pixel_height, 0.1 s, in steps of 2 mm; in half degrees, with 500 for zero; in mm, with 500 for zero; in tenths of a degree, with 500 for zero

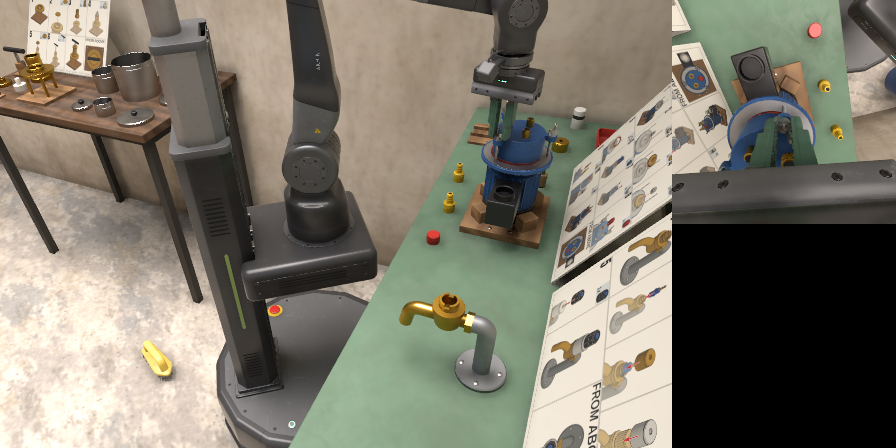R 278 472 865, 0 100 0, -81 0 58, 14. Base. Camera 1459, -4 61 79, 100 6 0

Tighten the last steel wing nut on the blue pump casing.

R499130493500517500492 B500500500
